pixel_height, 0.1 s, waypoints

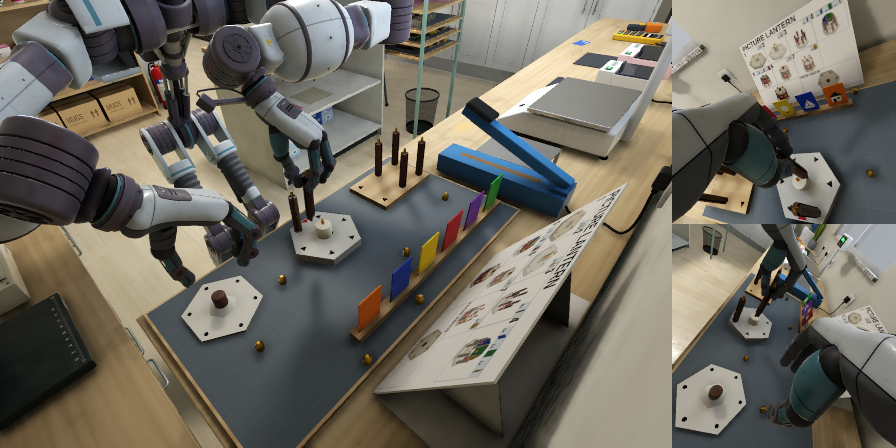R -214 396 377, 0 100 0, 82 0 57, 62, tips 21 17 153, 30 99 155, 5 99 155. L -90 408 601, 1 100 0, -95 0 32, 7, tips 22 -45 153, 31 -71 154, 5 -74 154. Base. Camera 610, -4 66 75, 100 7 0

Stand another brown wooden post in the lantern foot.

R212262214501501499499t500500500i500499500 L297185199500496500493t502480493i499512495m501509496 B500500500
